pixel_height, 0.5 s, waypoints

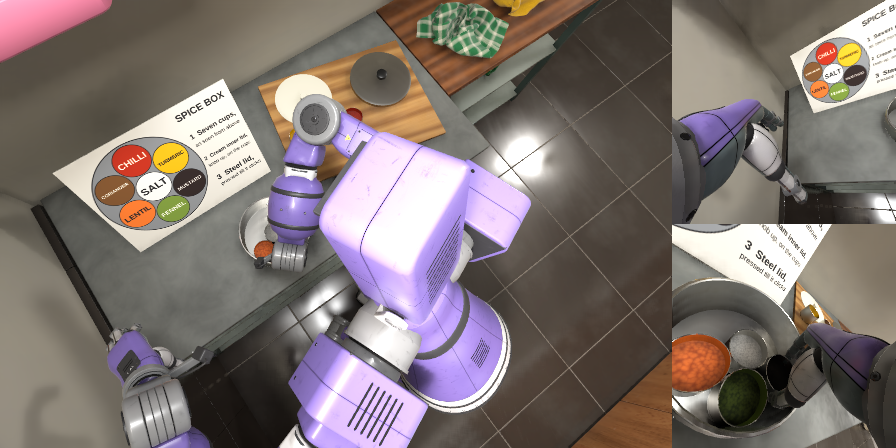R -47 1013 251, 21 98 4, -16 -1 99, 34, tips 15 12 124, 15 78 125, 6 46 63, -10 43 56. L -278 735 -42, 0 100 0, 84 0 -54, 96, tips 15 12 123, 21 -106 124, 4 -106 125, -13 -107 122. Base. Camera 1060, 5 97 25, 100 -5 0

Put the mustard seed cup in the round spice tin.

R298228042500500500485t500510499i501489499m500500500r500500500 L158347325
